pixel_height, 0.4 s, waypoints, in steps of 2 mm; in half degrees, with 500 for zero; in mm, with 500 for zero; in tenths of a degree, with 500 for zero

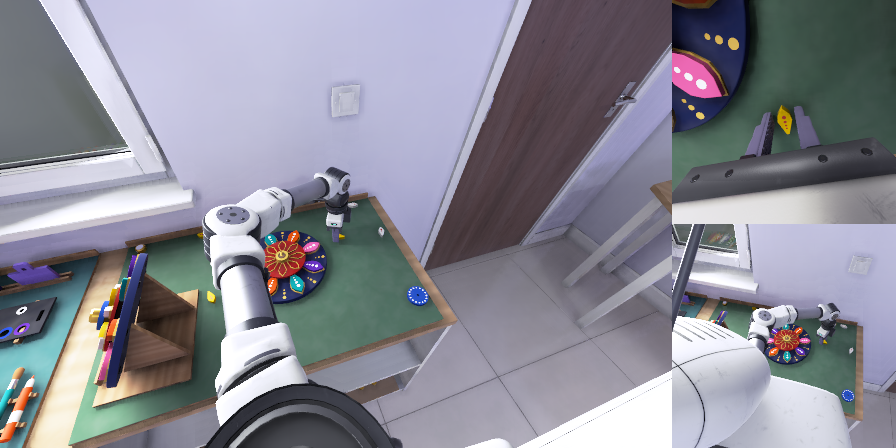R 3 660 609, 1 100 1, 14 -1 99, 30. Base. Camera 1438, 0 71 71, 100 0 0

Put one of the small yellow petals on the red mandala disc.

R336234389500499500480 B500500500
